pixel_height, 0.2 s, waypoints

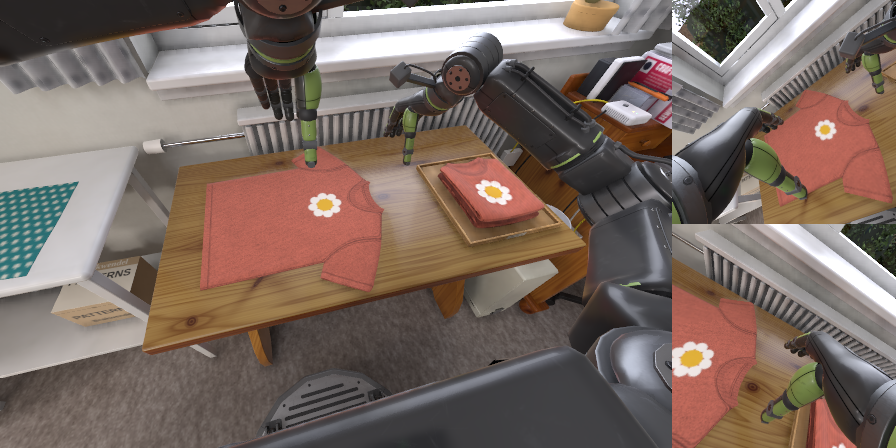R 140 353 509, -14 99 -9, -20 6 98, 96, tips 15 -12 123, 21 106 124, 4 106 125, -13 107 122, -28 104 102. L -47 205 326, 0 100 0, 25 0 -97, 96, tips 15 12 123, 21 -106 124, 4 -106 125, -13 -107 122, -28 -104 102. Base. Head -14 52. Camera 507, 0 78 62, 100 0 0

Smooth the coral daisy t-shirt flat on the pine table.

R392141157504498494500 L302132302500500500500 B500499500 E497500
